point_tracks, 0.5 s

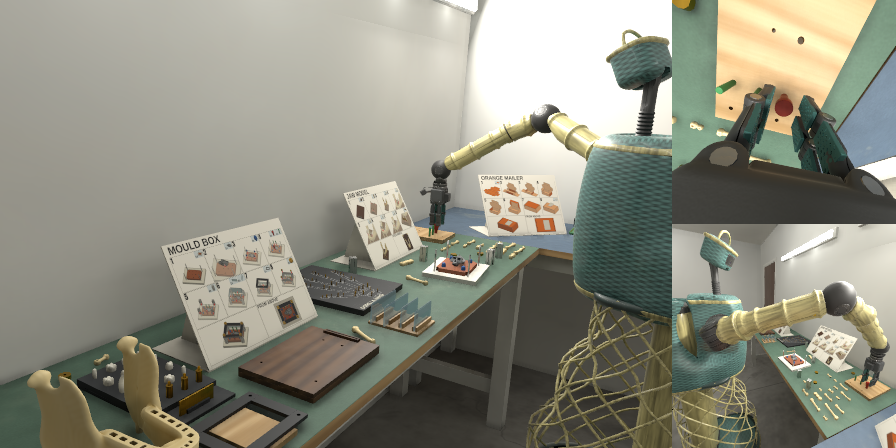R 454 -14 2614, -4 98 22, 49 -17 85, 34. Base. Camera 1487, 4 -97 -22
0: (438.2, 193.5, 2.587)
1: (434.0, 220.8, 2.590)
2: (438.2, 218.8, 2.637)
base: (0.000, 0.000, 0.000)

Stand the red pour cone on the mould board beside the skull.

0: (437.9, 194.8, 2.588)
1: (433.7, 222.1, 2.591)
2: (437.9, 220.1, 2.638)
